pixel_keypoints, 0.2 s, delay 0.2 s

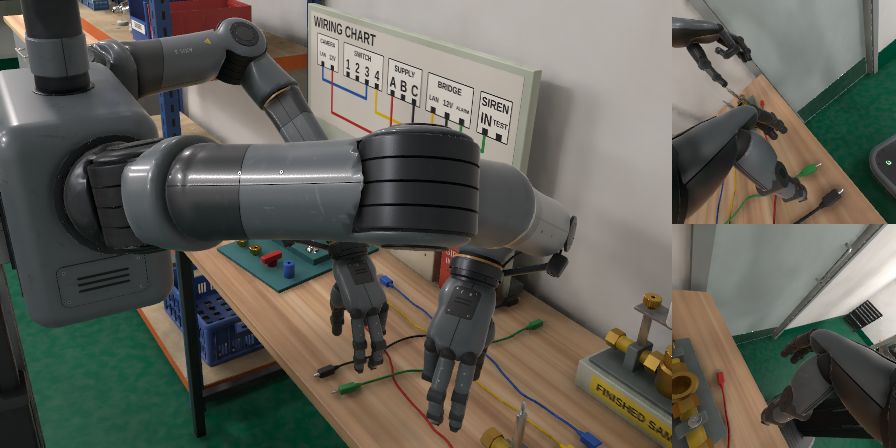R 154 207 849, -2 89 45, -48 38 -79, 81, tips 17 -2 124, 28 95 125, 6 97 125, -13 40 67. L 24 188 1078, -6 90 43, -44 -41 80, 82, tips 17 2 124, 28 -95 125, 6 -97 124, -13 -40 67. Base. Camera 747, 2 -89 -45

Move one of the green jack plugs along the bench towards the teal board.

R633628500632727484613773517t500519500i498482500m500481500r500501499 L519603512505682499524718527t500481500i498518500m500519500r500500500
